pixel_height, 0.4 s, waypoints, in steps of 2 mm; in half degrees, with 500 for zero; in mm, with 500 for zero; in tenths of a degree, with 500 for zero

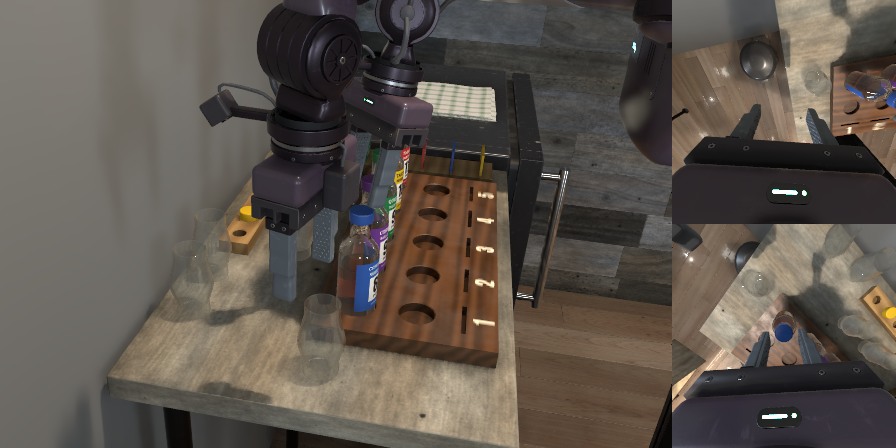R 48 362 736, -17 98 -12, -59 0 81, 40. L -15 357 554, 0 100 0, 45 0 89, 66. Base. Camera 1414, 2 49 87, 100 -4 0

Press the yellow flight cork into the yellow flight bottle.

R353182526499505500505 L304266528
